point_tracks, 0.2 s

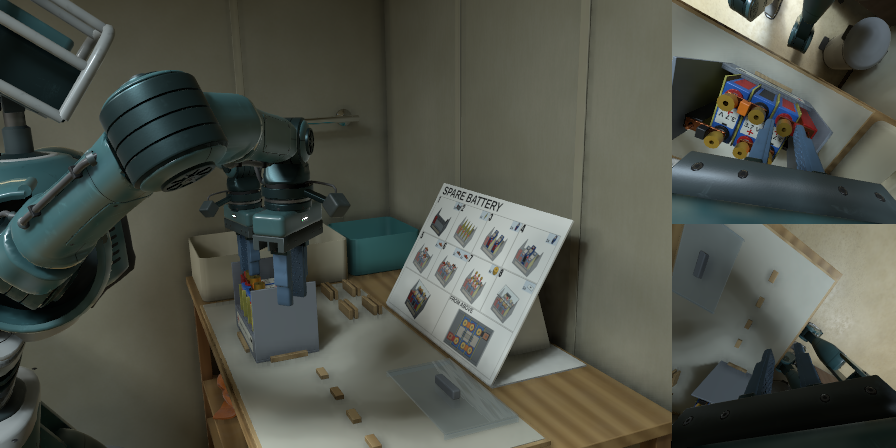R -61 94 859, 3 97 23, -43 22 -88, 28. L -170 84 1223, 4 97 24, -55 -17 82, 28. Base. Camera 1289, -5 -97 -23
0: (287.4, 206.4, 0.831)
1: (299.6, 285.7, 0.880)
2: (282.5, 296.7, 0.837)
10: (244.3, 206.2, 1.195)
11: (243.8, 262.8, 1.243)
12: (254.3, 268.4, 1.203)
base: (0.000, 0.000, 0.000)

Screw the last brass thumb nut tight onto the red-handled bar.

0: (287.4, 206.3, 0.831)
1: (299.6, 285.5, 0.880)
2: (282.6, 296.5, 0.838)
10: (244.8, 206.1, 1.195)
11: (239.8, 264.1, 1.235)
12: (259.2, 266.9, 1.211)
